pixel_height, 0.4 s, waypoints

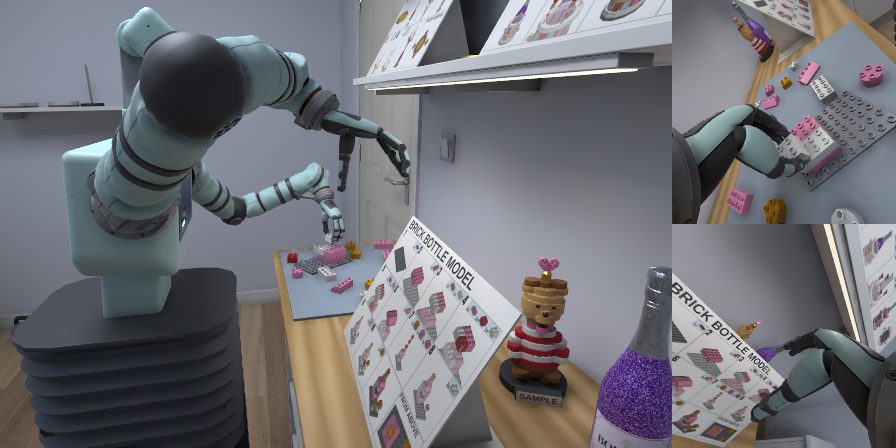R 54 120 643, 21 95 -23, 97 -23 -7, 81, tips 13 -10 103, 18 89 104, 3 89 105. L -20 418 1257, -2 100 -3, -64 1 77, 28, tips 13 -17 104, 17 -57 105, 3 -58 106. Base. Camera 504, 0 29 96, 100 2 0

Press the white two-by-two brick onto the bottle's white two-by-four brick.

R371177383t500500500 L331235084500500500484t501490499i500506499m500503499 B500500500
